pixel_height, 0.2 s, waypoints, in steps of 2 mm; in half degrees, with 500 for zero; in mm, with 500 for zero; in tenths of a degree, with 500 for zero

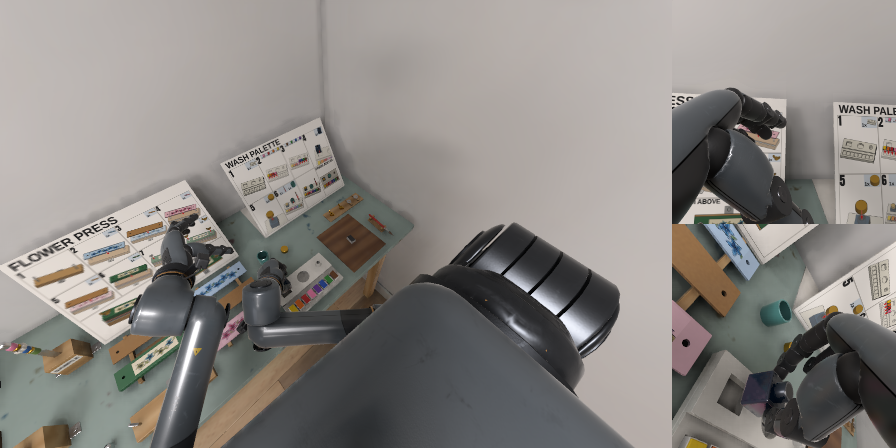R -157 654 286, 34 91 23, -57 1 82, 15, tips 17 24 123, 25 67 125, 6 45 63, -14 43 56. L -305 462 319, 24 65 73, 79 30 -53, 96, tips 17 13 122, 29 -106 123, 6 -107 125, -18 -107 121. Base. Camera 1535, 0 79 61, 100 0 0

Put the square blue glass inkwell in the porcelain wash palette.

R283282437499500500485t503513497i499487497m500500500r500500500 L209235536 B500500500
